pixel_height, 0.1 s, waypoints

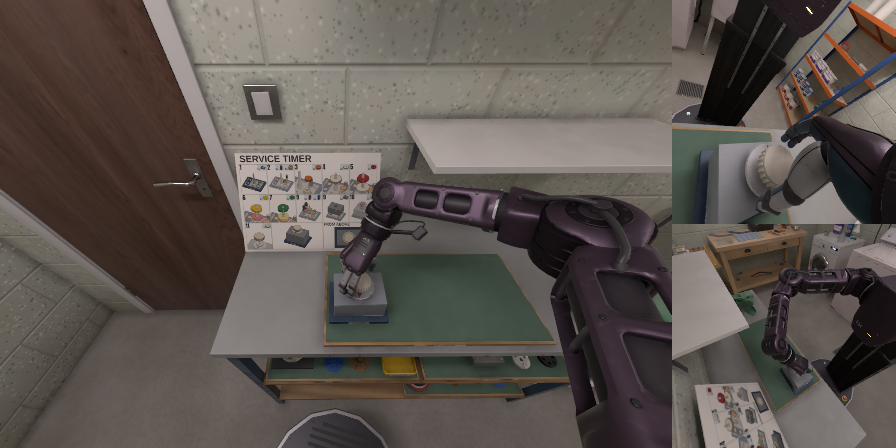R 54 445 275, 0 100 0, -68 0 -73, 71, tips 12 -2 104, 20 81 105, 5 81 105, -8 34 55, -18 32 50. Base. Camera 569, 0 70 72, 100 0 0

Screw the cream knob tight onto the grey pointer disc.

R359278124500500500494t500505500i500496500m500495500r500499500l500500499 B500500500
